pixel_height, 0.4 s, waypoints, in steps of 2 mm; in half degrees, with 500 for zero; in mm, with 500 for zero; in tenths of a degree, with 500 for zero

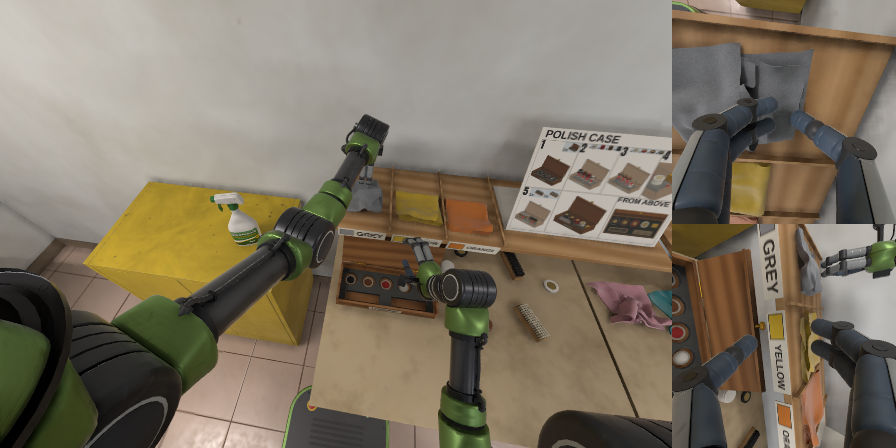R 199 641 373, -22 41 89, 6 -90 43, 52, tips 0 -35 145, 12 34 147, -12 34 147. L 101 640 673, 0 100 0, 15 0 99, 13, tips 0 15 144, 12 -14 145, -12 -15 145. Base. Camera 1811, 0 80 59, 100 0 0

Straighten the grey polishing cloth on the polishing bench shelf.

R407252585500500500501t500500500i500500500m500500500 L365176585500500500506t500503502i500497501m500498501 B500500500
